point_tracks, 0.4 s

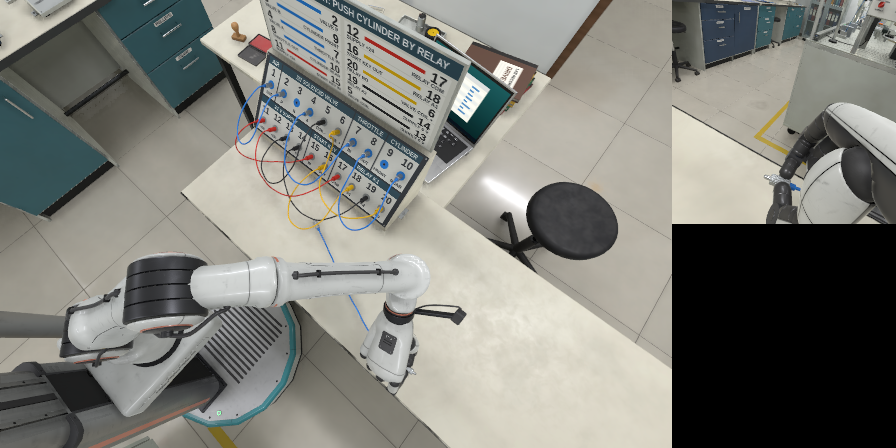R 171 354 746, 34 55 76, -53 78 -33, 0, tips 25 52 155, 26 79 157, 9 64 89, -14 61 79, -31 60 72. Base. Camera 892, -5 -35 -93
0: (395.2, 357.0, 0.655)
1: (406.5, 363.6, 0.750)
2: (402.8, 371.3, 0.743)
3: (0.025, 0.052, 0.155)
4: (0.026, 0.079, 0.157)
5: (0.009, 0.064, 0.089)
6: (-0.014, 0.061, 0.079)
7: (-0.031, 0.060, 0.072)
base: (0.000, 0.000, 0.000)

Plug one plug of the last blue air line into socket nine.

0: (402.7, 384.1, 0.604)
1: (411.6, 386.5, 0.701)
2: (408.7, 395.5, 0.693)
3: (0.027, 0.067, 0.147)
4: (0.029, 0.064, 0.149)
6: (-0.014, 0.061, 0.080)
7: (-0.031, 0.059, 0.073)
